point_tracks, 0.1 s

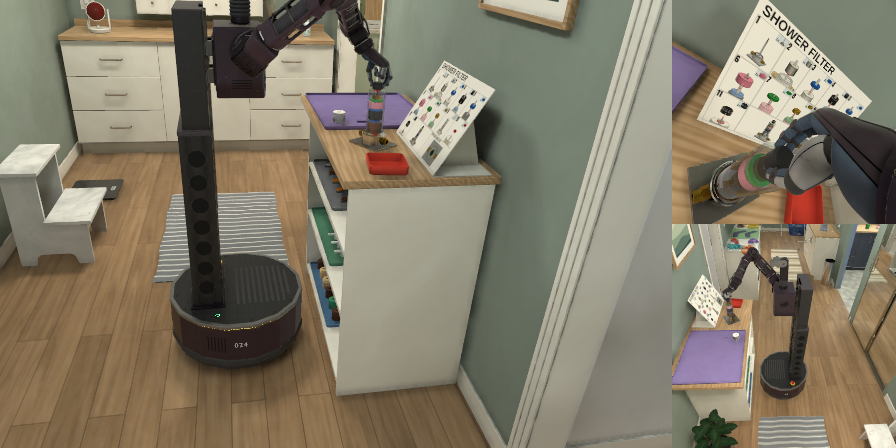R 137 -464 1750, -5 89 46, 98 13 -13, 24, tips 13 22 104, 20 57 104, 5 60 105, -8 34 51, -18 33 46. Base. Camera 1463, 5 -88 -46
0: (379.9, 45.0, 1.694)
1: (369.9, 82.2, 1.753)
2: (383.1, 83.4, 1.747)
3: (0.013, 0.022, 0.104)
4: (0.020, 0.057, 0.104)
5: (0.005, 0.060, 0.105)
6: (-0.008, 0.034, 0.051)
7: (-0.018, 0.033, 0.046)
base: (0.000, 0.000, 0.000)

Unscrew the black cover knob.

0: (379.6, 44.7, 1.692)
1: (372.3, 82.6, 1.743)
2: (380.3, 82.3, 1.753)
3: (0.013, 0.042, 0.097)
4: (0.018, 0.047, 0.102)
5: (0.005, 0.048, 0.101)
6: (-0.008, 0.034, 0.050)
7: (-0.018, 0.033, 0.044)
